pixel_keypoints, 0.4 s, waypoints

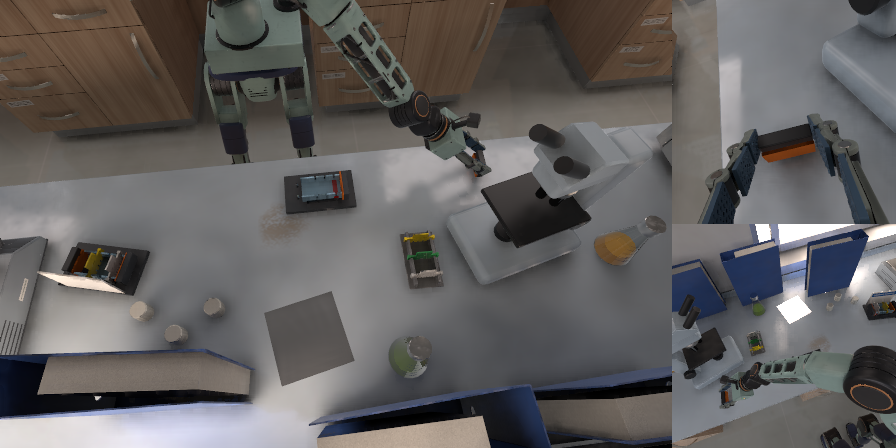R 369 -169 944, 76 26 59, 4 90 -44, 57. Base. Camera 831, -1 -44 -90

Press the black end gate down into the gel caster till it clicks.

R606361482634379476636412480 B500500500
